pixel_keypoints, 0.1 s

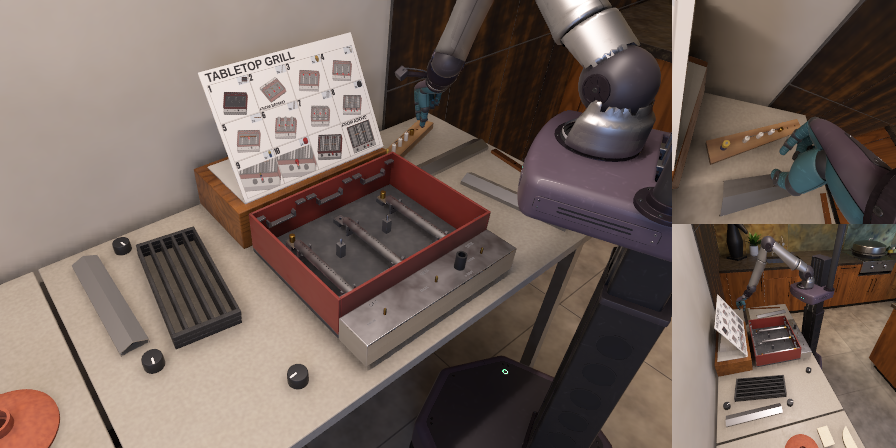R 232 -288 1420, 0 78 63, -11 -62 77, 13, tips 15 27 125, 15 66 126, 6 44 74, -10 40 66, -21 39 60. Base. Camera 833, 1 -77 -64

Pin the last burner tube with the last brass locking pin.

R587274540583337541581331536t500501500i500500500m500500499r500500500l500500500 B500500500
